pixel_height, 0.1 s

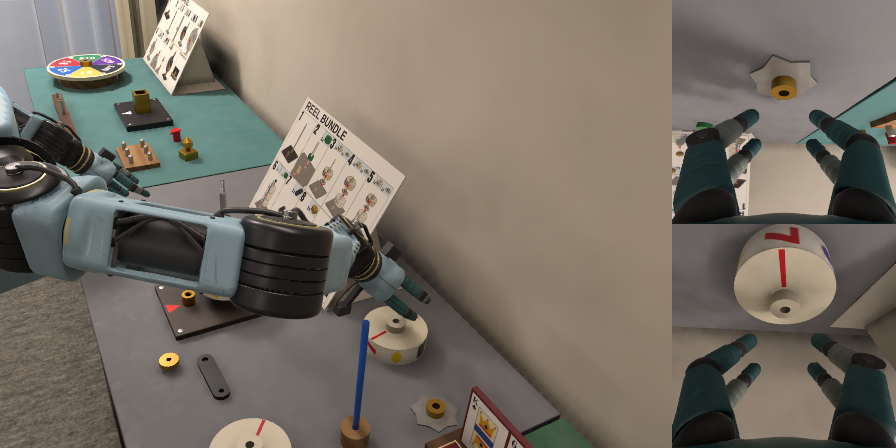R 151 662 827, 56 73 39, -57 0 82, 55, tips 18 -36 131, 19 36 131, -19 35 131, -19 -35 131. L -432 707 1221, 56 73 39, -57 0 82, 51, tips 18 34 131, 19 -34 131, -19 -34 131, -19 34 131. Base. Camera 768, 3 53 85, 100 -5 0

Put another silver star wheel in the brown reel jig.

R403294106t500500500i500500500m500500500r500501500 L133197045500500500501t500500500i500500500m500500500r500500500 B500500500
